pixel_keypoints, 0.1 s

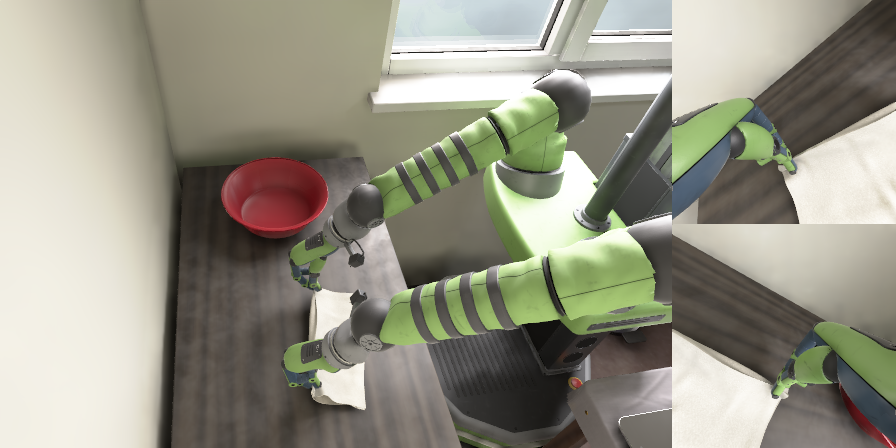R -49 131 1025, 0 67 74, -100 1 0, 0, tips 16 32 146, 15 42 144, 6 36 76. L -45 291 881, 1 68 73, 100 -1 0, 0, tips 16 -32 146, 15 -47 144, 6 -36 69. Camera 1703, 7 -68 -73

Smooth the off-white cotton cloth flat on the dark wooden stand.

R462546515470598514461598514t501520498i503484491m501500497 L457695517467741515456742515t500479498i503518491m501499498
